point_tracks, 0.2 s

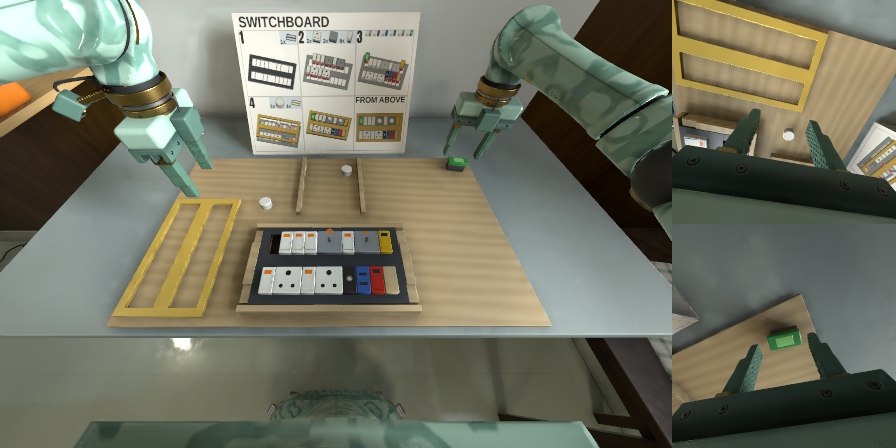R 303 -174 535, 0 59 81, 98 17 -12, 60. L -241 -84 392, 0 58 82, -1 -82 58, 60. Base. Head 0 54. Camera 1197, 0 -58 -81
0: (490.0, 97.9, 0.438)
1: (444.4, 147.9, 0.540)
2: (479.3, 152.2, 0.531)
10: (150.8, 105.9, 0.294)
11: (204.5, 159.9, 0.415)
12: (188.6, 191.6, 0.369)
base: (0.000, 0.000, 0.000)
head: (0.000, 0.950)

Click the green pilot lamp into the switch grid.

0: (486.6, 104.4, 0.448)
1: (442.5, 152.3, 0.550)
2: (476.7, 156.6, 0.540)
10: (150.7, 106.0, 0.294)
11: (204.4, 159.9, 0.415)
12: (188.5, 191.6, 0.369)
